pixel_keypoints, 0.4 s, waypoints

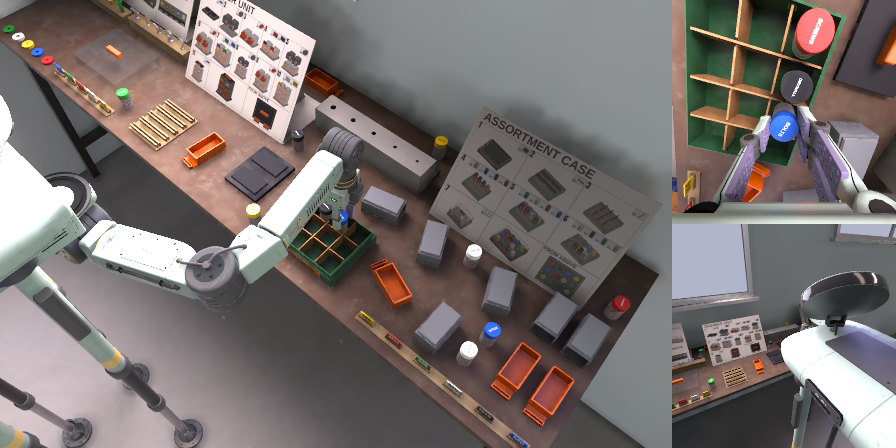R 12 -18 1306, 0 55 83, 44 -75 50, 32. Base. Camera 1143, 0 -56 -83

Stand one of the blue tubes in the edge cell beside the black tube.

R505443501500499502508478499 B500500500
